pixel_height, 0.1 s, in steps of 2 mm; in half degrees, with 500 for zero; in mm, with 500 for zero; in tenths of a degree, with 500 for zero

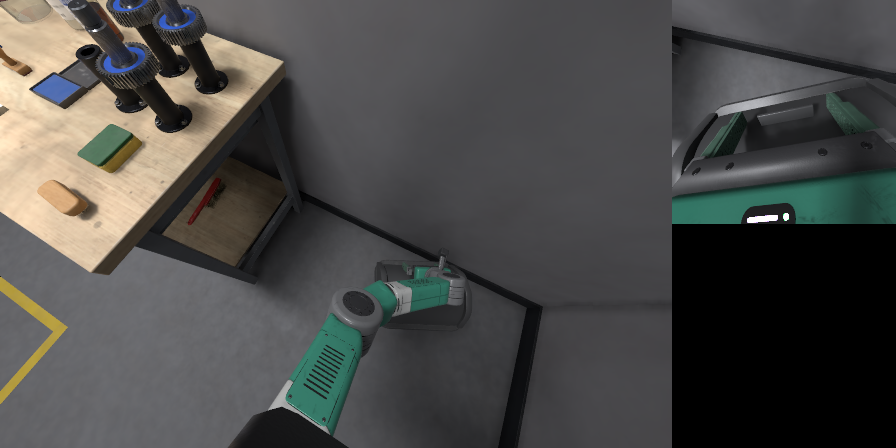R 321 850 158, 1 90 44, 100 1 -4, 110. Base. Camera 1310, 0 93 36, 100 0 0

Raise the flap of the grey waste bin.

R419265230500500500462 B500500500
